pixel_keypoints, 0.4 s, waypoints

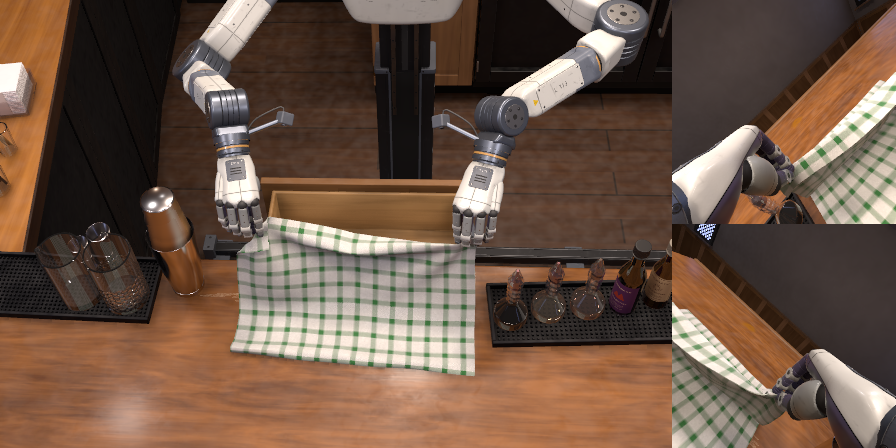R -148 9 1544, 11 81 57, 11 56 -82, 0, tips 14 45 123, 24 52 126, 4 49 124, -13 47 122, -28 49 109. L 224 22 1503, -4 80 59, 38 -54 75, 0, tips 15 -42 124, 21 -49 125, 4 -51 126, -13 -46 121, -27 -49 109. Base. Camera 2453, -7 -61 -79

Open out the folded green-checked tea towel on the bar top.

R398410449409501441408509440t503519491i497487494m501496497r500500499l500501500 L637416451628510444625519439t503478490i499514494m501508496l500499500 B500500500
